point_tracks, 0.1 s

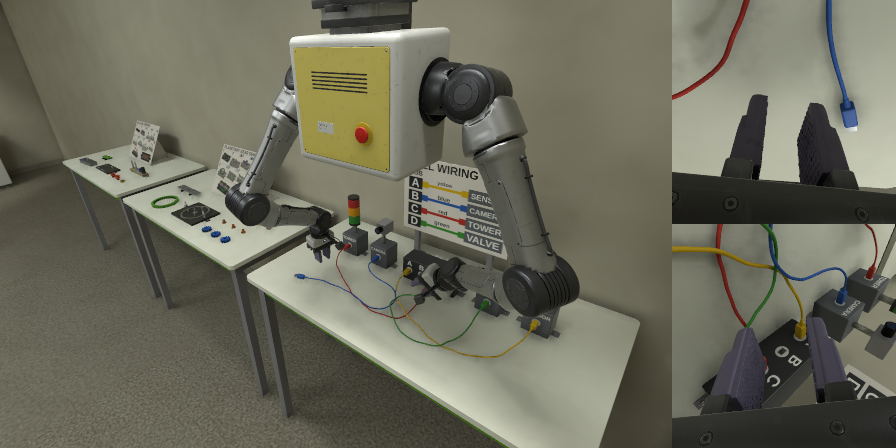R 266 195 1192, -40 33 85, -68 -73 -4, 34. L -52 122 1459, 7 83 55, -80 38 -47, 26. Base. Camera 876, -6 -88 -47
0: (445.2, 277.5, 1.089)
1: (426.0, 291.8, 1.193)
2: (414.4, 279.2, 1.191)
10: (318.5, 229.1, 1.393)
11: (316.4, 257.5, 1.448)
12: (326.3, 252.5, 1.470)
base: (0.000, 0.000, 0.000)

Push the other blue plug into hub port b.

0: (445.2, 277.5, 1.089)
1: (425.9, 291.8, 1.193)
2: (414.4, 279.2, 1.191)
10: (313.0, 228.9, 1.398)
11: (311.5, 258.1, 1.448)
12: (320.2, 252.5, 1.475)
